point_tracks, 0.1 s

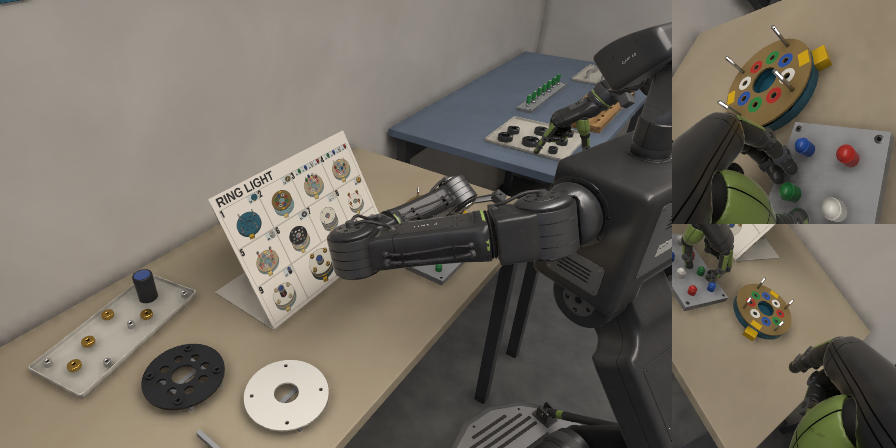R 568 -182 1291, 1 84 54, -98 -11 19, 72, tips 15 -12 123, 15 105 124, 7 44 75, -10 40 66, -21 39 60. L 263 43 1271, 2 83 55, 10 55 -83, 28, tips 15 -25 125, 24 -68 125, 7 -69 126, -10 -41 66, -22 -39 59. Base. Camera 1614, -2 -83 -55
0: (571.8, 104.7, 1.226)
1: (579.7, 152.1, 1.282)
2: (541.2, 149.1, 1.300)
3: (0.015, -0.012, 0.123)
4: (0.015, 0.105, 0.124)
5: (0.007, 0.044, 0.075)
6: (-0.010, 0.040, 0.066)
7: (-0.021, 0.039, 0.060)
10: (445.7, 198.6, 1.205)
11: (443.8, 245.9, 1.251)
12: (438.6, 234.7, 1.291)
13: (0.015, -0.025, 0.125)
14: (0.024, -0.068, 0.125)
15: (0.007, -0.069, 0.126)
16: (-0.010, -0.041, 0.066)
17: (-0.022, -0.039, 0.059)
base: (0.000, 0.000, 0.000)

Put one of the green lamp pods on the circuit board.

0: (571.8, 104.7, 1.226)
1: (579.7, 152.1, 1.283)
2: (541.2, 149.1, 1.300)
3: (0.016, -0.012, 0.123)
4: (0.015, 0.106, 0.124)
6: (-0.010, 0.040, 0.067)
7: (-0.021, 0.039, 0.059)
10: (445.7, 198.6, 1.205)
11: (443.5, 245.1, 1.253)
12: (439.0, 235.5, 1.288)
13: (0.015, -0.031, 0.125)
14: (0.024, -0.064, 0.125)
15: (0.007, -0.062, 0.126)
16: (-0.010, -0.041, 0.067)
17: (-0.021, -0.039, 0.060)
